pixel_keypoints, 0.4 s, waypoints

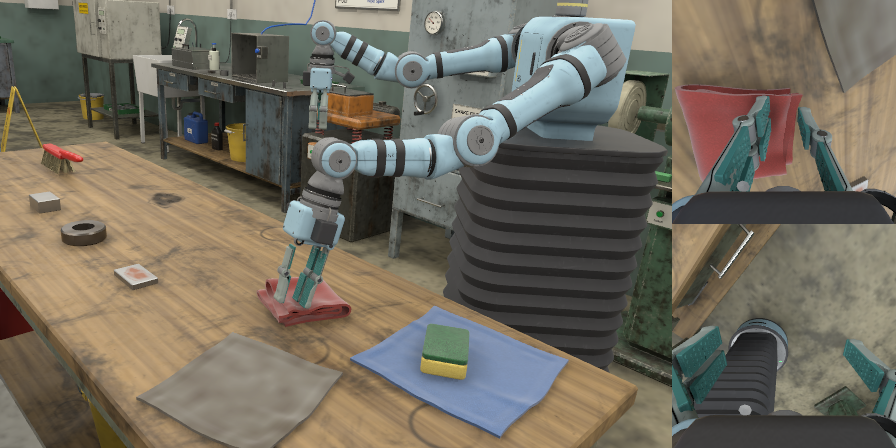R -44 -264 1537, -5 94 34, 4 -34 94, 120. L -71 113 959, -29 94 15, -81 -16 -56, 30. Camera 484, 5 -94 -34

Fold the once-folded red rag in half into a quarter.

R485281500481358497484344502 L476483491437583486469590493
